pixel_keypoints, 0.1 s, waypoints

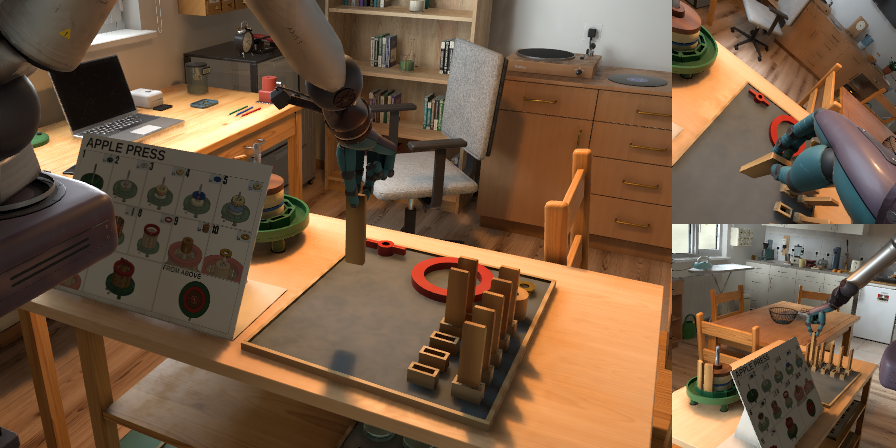R 34 -46 1083, -1 91 41, 45 -37 81, 7, tips 15 35 125, 24 56 126, 7 58 125, -10 40 64, -21 39 58. Base. Camera 651, 1 -91 -41

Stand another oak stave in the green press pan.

R503307569500413569504408563t500503499i500498499m500499500r500500500l500500500 B500500500
